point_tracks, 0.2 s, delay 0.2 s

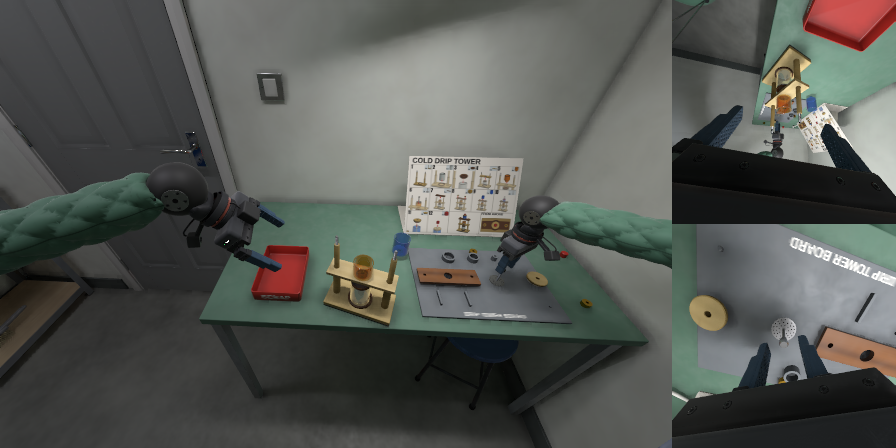R 524 131 794, 0 77 64, -89 29 -35, 40. L -129 40 555, 64 47 61, -9 -74 66, 109. Base. Camera 689, 0 -77 -64
0: (522.7, 236.7, 0.718)
1: (510.9, 261.9, 0.805)
2: (498.2, 268.7, 0.784)
10: (225.4, 214.3, 0.482)
11: (277.2, 219.7, 0.598)
12: (273.1, 267.3, 0.512)
base: (0.000, 0.000, 0.000)

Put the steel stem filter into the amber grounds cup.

0: (519.9, 240.9, 0.729)
1: (508.5, 265.3, 0.816)
2: (495.9, 272.0, 0.795)
